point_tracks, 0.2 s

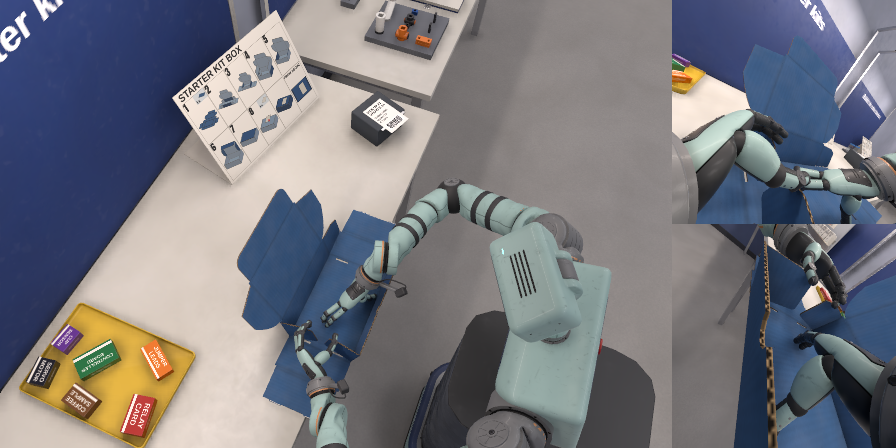R 36 221 1429, -2 52 86, -85 44 -29, 81, tips 14 -31 89, 18 110 90, 3 111 90. L -34 249 1307, 38 -71 59, 91 40 -11, 53, tips 14 -6 104, 18 -73 105, 5 -71 105. Base. Camera 2137, 0 -51 -86
0: (351.4, 290.7, 1.326)
1: (365.6, 300.7, 1.443)
2: (332.3, 320.0, 1.414)
3: (0.014, -0.031, 0.089)
4: (0.018, 0.110, 0.090)
5: (0.003, 0.111, 0.090)
10: (298.4, 375.4, 1.237)
11: (334.5, 337.0, 1.303)
12: (306.0, 323.8, 1.311)
13: (0.014, -0.006, 0.104)
14: (0.018, -0.073, 0.105)
15: (0.005, -0.071, 0.105)
base: (0.000, 0.000, 0.000)

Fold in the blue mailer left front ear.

0: (350.6, 291.9, 1.332)
1: (365.4, 301.5, 1.449)
2: (332.2, 321.0, 1.421)
3: (0.015, -0.027, 0.092)
5: (0.002, 0.104, 0.095)
10: (298.0, 376.7, 1.244)
11: (335.3, 338.9, 1.310)
12: (304.4, 324.8, 1.320)
13: (0.006, -0.002, 0.103)
14: (0.017, -0.072, 0.106)
15: (-0.001, -0.075, 0.105)
